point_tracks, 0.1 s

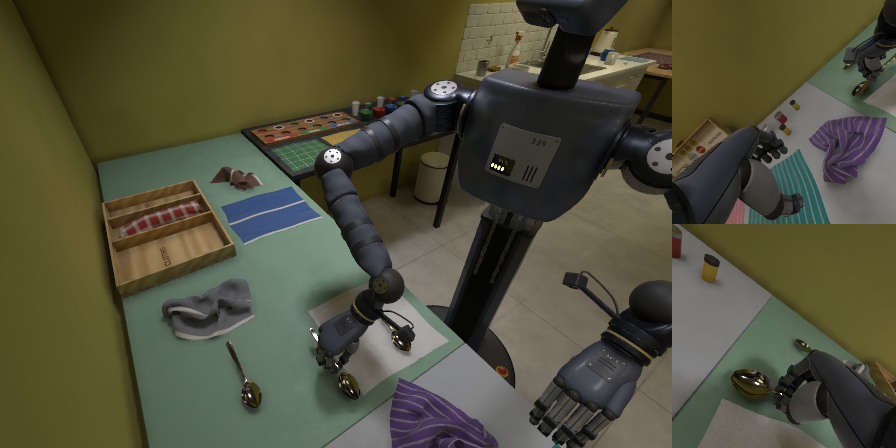R 2 314 728, -8 82 57, -89 20 -42, 0, tips 16 41 123, 21 53 125, 4 53 124, -10 40 108, -21 39 59. L 343 294 519, -13 85 50, 84 -17 52, 60, tips 15 -10 124, 21 -84 126, 4 -84 125, -12 -84 121, -27 -87 109. Base. Camera 732, 2 -79 -61
0: (340.8, 330.6, 0.660)
1: (339.9, 363.0, 0.732)
2: (331.9, 366.4, 0.724)
3: (0.016, 0.041, 0.123)
4: (0.021, 0.053, 0.125)
5: (0.004, 0.053, 0.124)
6: (-0.010, 0.040, 0.108)
7: (-0.021, 0.039, 0.059)
10: (591.3, 359.6, 0.459)
11: (563.5, 397.2, 0.540)
12: (538.4, 420.8, 0.499)
13: (0.015, -0.010, 0.124)
14: (0.021, -0.084, 0.126)
15: (0.004, -0.084, 0.125)
16: (-0.012, -0.084, 0.121)
17: (-0.027, -0.087, 0.109)
base: (0.000, 0.000, 0.000)

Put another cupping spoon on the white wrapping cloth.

0: (339.5, 330.6, 0.655)
1: (340.1, 361.9, 0.730)
2: (332.1, 365.5, 0.722)
3: (0.016, 0.041, 0.124)
4: (0.021, 0.051, 0.124)
5: (0.004, 0.052, 0.124)
7: (-0.021, 0.039, 0.060)
10: (591.4, 359.6, 0.459)
11: (563.6, 397.2, 0.540)
12: (538.5, 420.8, 0.499)
13: (0.015, -0.009, 0.124)
15: (0.004, -0.085, 0.125)
17: (-0.028, -0.087, 0.109)
